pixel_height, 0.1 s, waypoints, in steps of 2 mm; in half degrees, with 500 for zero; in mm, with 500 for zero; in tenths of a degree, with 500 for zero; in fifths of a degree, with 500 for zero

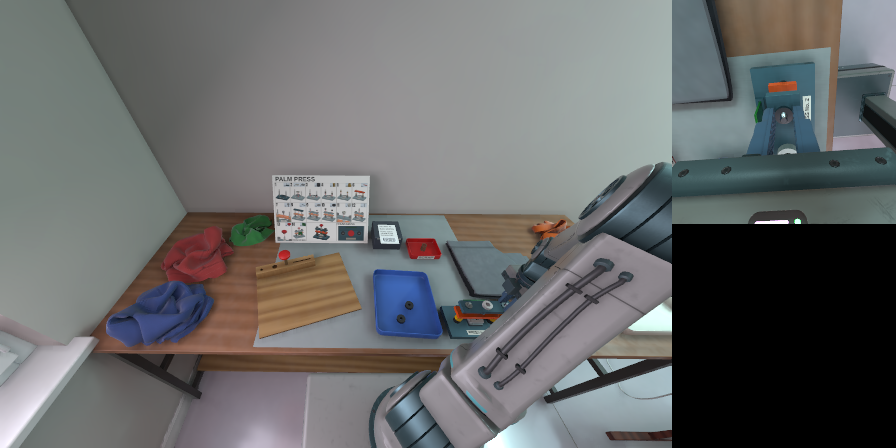R 508 624 336, 0 100 0, -1 0 -100, 19. Base. Head 0 42. Camera 1554, 0 67 74, 100 0 0

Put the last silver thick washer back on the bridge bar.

R505303465500500499520 B500500500 E501500
